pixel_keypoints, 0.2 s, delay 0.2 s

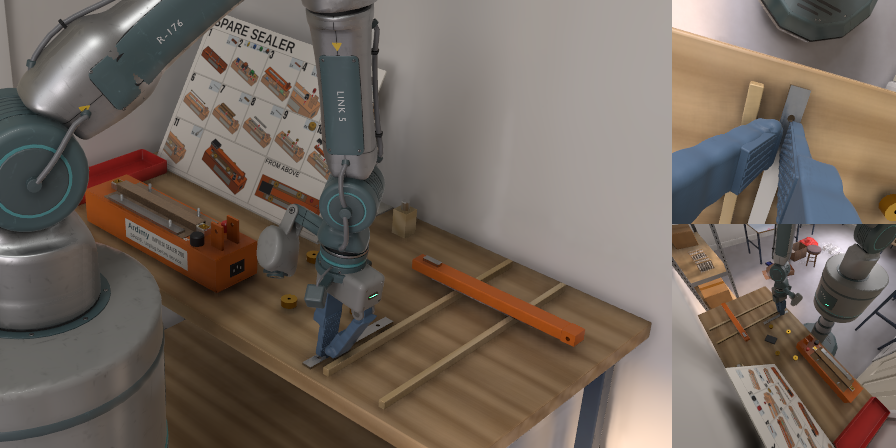R -9 169 1552, -12 83 54, -71 -46 54, 4. Base. Camera 895, 4 -88 -47

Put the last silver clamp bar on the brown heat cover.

R476599478473712477459696479 B500500500
